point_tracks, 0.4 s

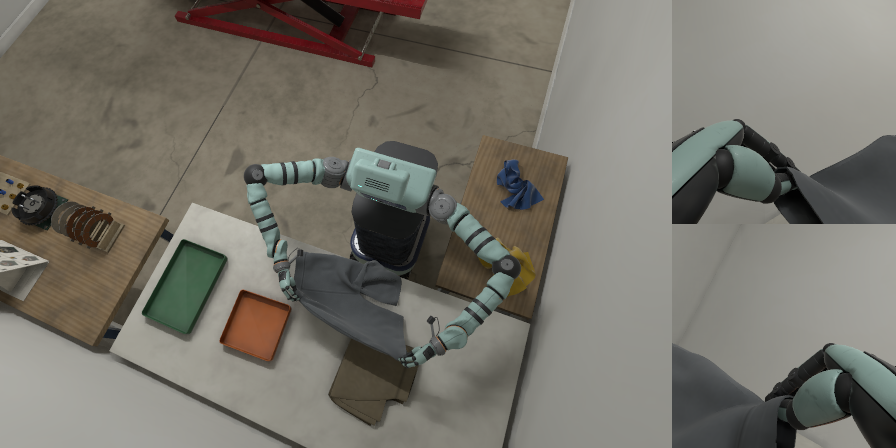R -146 277 1420, 50 81 29, -21 44 -87, 0, tips 13 35 104, 18 41 105, 3 38 105. L 226 465 1302, -71 40 58, 47 -35 81, 0, tips 14 -38 104, 18 -42 105, 3 -35 104. Base. Camera 1580, -10 -36 -93
0: (278.5, 272.2, 1.385)
1: (296.8, 295.4, 1.429)
2: (295.3, 298.7, 1.411)
3: (0.013, 0.035, 0.104)
4: (0.018, 0.041, 0.105)
5: (0.003, 0.038, 0.105)
10: (431.0, 351.8, 1.232)
11: (401.9, 356.9, 1.310)
12: (399.9, 360.6, 1.294)
13: (0.014, -0.038, 0.104)
14: (0.018, -0.042, 0.105)
15: (0.003, -0.035, 0.104)
base: (0.000, 0.000, 0.000)

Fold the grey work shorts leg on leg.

0: (281.6, 265.3, 1.393)
1: (299.8, 288.6, 1.437)
2: (298.3, 291.7, 1.420)
3: (0.017, 0.068, 0.084)
4: (0.015, 0.019, 0.091)
5: (0.005, 0.026, 0.097)
10: (433.6, 343.9, 1.240)
11: (404.5, 349.3, 1.318)
12: (402.6, 352.9, 1.302)
13: (0.018, -0.068, 0.084)
14: (0.015, -0.020, 0.092)
15: (0.005, -0.027, 0.098)
base: (0.025, 0.000, -0.001)
